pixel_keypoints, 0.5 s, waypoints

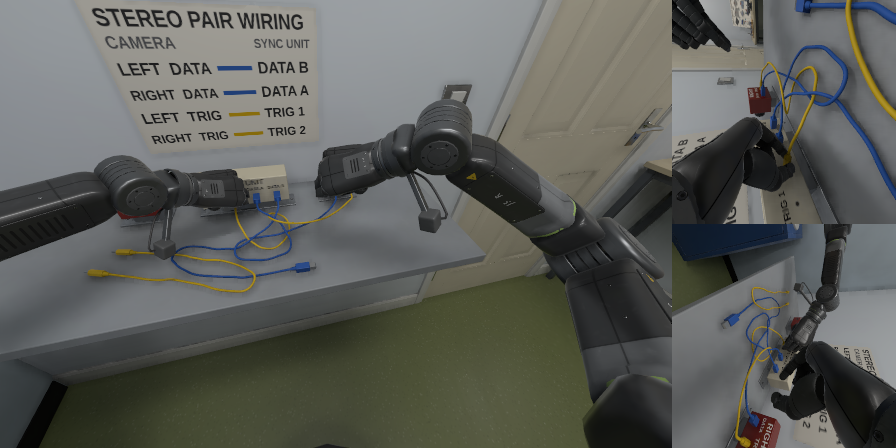R -3 -62 474, -19 8 98, -97 14 -20, 10, tips 15 29 124, 15 65 125, 6 44 74, -10 40 66, -22 39 60. L -239 -51 573, -20 3 98, -97 14 -20, 0, tips 16 -37 124, 16 -57 125, 6 -44 71, -10 -40 62, -21 -40 56. Base. Camera 396, 2 -76 -65

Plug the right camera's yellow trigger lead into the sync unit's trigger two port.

R512427499504450498492453501t500500500i500500500m500500500r500500500l500500500 L385449517394462513403461513t503468484i507532482m500500496r500500496l500499497 B500501500
